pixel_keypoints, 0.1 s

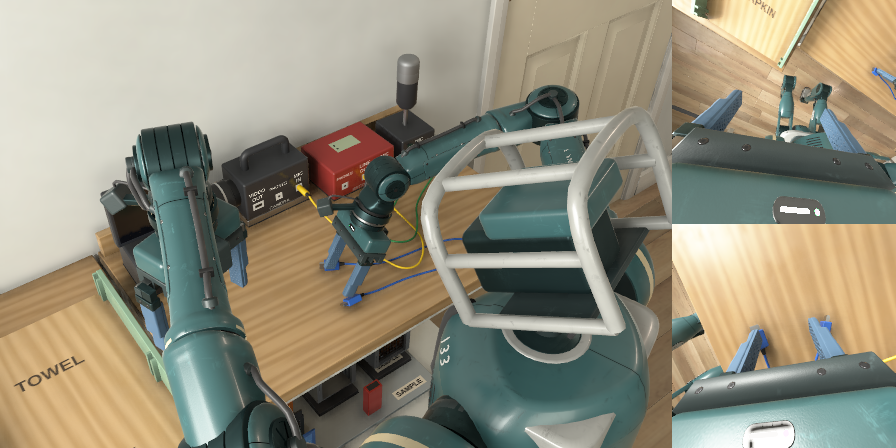R 8 93 1333, -37 81 46, -44 -59 68, 66. L -151 93 845, 1 75 66, 60 -54 59, 110. Base. Camera 988, -1 -75 -66

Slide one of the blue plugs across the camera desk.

R529495500514599500493554500 L351503500 B500500500
